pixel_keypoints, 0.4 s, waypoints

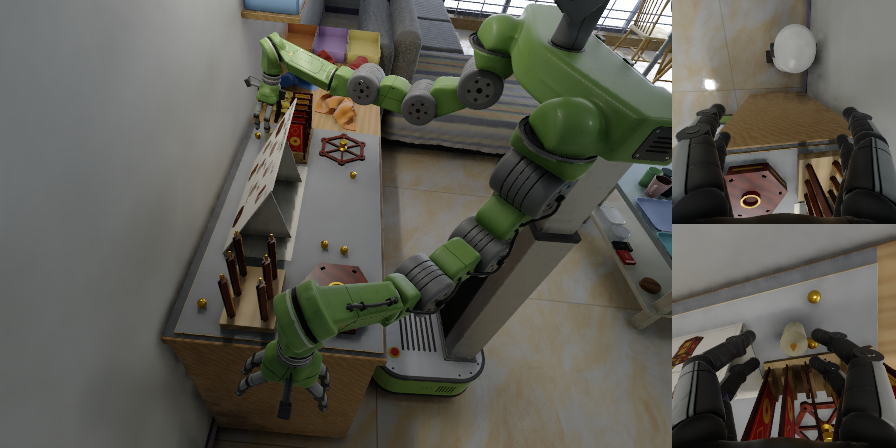R -243 -358 1282, -21 70 68, 25 -63 73, 61, tips 18 -39 146, 18 38 147, -18 38 147, -18 -38 147. L -93 294 654, -21 69 69, -97 -22 -8, 126, tips 18 74 147, 18 -74 147, -18 -74 147, -18 74 147. Base. Camera 1645, 8 -67 -74

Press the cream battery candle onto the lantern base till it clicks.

R434301502427357499435340505i500500500m500500500r500500500 L456698500 B500500500
